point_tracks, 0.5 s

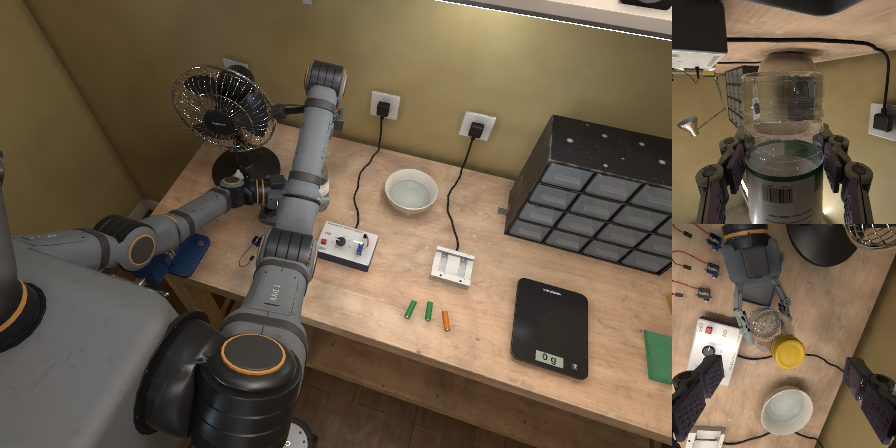R -45 -175 962, -12 35 93, 3 -93 35, 106. L -40 -88 1103, 96 -4 26, -19 -80 56, 58. Camera 971, 0 -57 -82
0: (319.7, 116.5, 0.850)
1: (314.2, 171.2, 0.940)
2: (316.7, 123.9, 0.984)
10: (274.6, 190.7, 1.072)
11: (317.6, 178.7, 1.125)
12: (322.6, 201.0, 1.081)

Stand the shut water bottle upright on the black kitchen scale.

0: (321.8, 129.1, 0.838)
1: (328.6, 173.4, 0.949)
2: (301.4, 126.8, 0.959)
10: (274.6, 190.6, 1.072)
11: (317.8, 179.8, 1.123)
12: (322.2, 199.6, 1.084)
